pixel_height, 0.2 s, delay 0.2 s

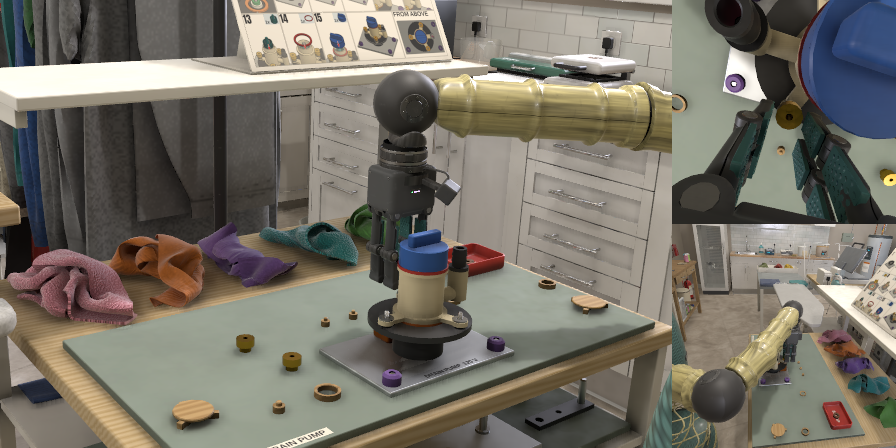R 99 425 1165, 0 100 0, -80 0 -60, 32. Camera 533, 1 30 95, 100 -3 0

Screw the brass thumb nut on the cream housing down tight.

R393269108500450500484
